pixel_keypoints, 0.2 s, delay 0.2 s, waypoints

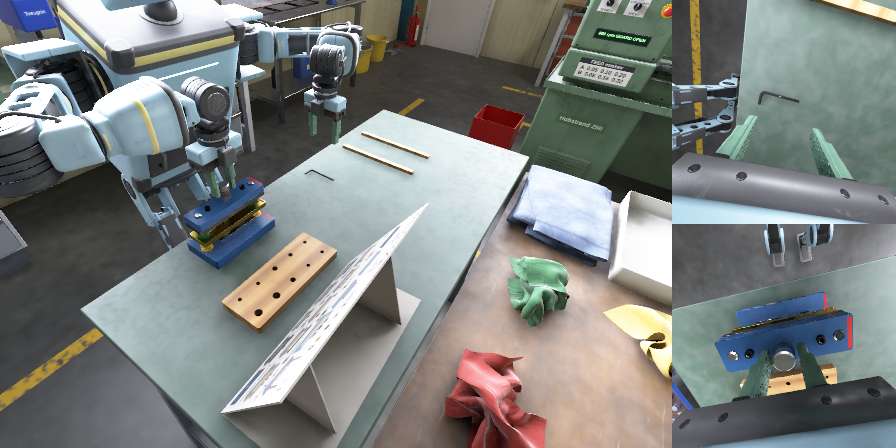R -261 -85 824, -5 75 66, 57 -53 63, 35. L -35 -262 1053, -5 74 67, 81 42 -41, 70. Base. Camera 660, 4 -74 -67

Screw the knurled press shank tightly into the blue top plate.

R378374500389454498386434502 L488307500500374500475359500 B500500500
